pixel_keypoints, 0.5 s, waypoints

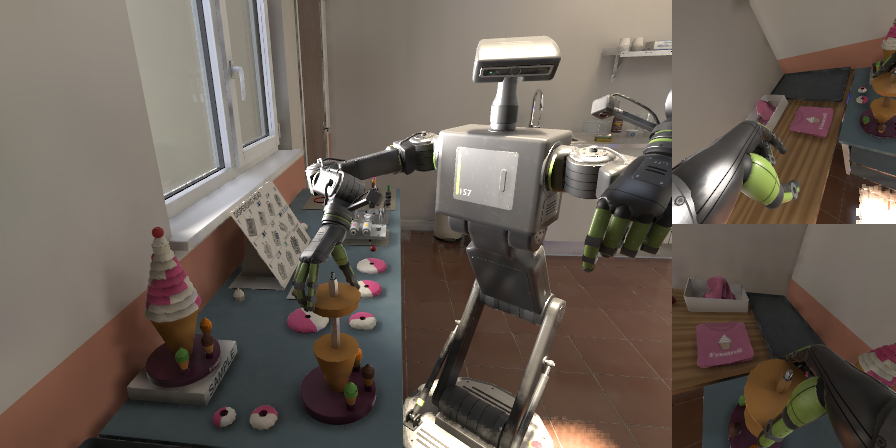R -7 139 779, 22 97 6, -77 21 -60, 96, tips 15 -14 122, 21 106 124, 4 103 126, -12 99 121, -28 99 105. L 349 42 524, -7 88 47, 77 -25 58, 27, tips 15 -18 124, 15 -76 125, 6 -43 74, -10 -41 66, -22 -39 60. Base. Camera 648, -4 -94 -35

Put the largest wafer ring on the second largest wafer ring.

R484574537516644532476673543t499515503i499489503m500495501r500500500l500500500 L800418500768538502753554497t500499500i500501500m500500500r500500500l500500500 B500500500
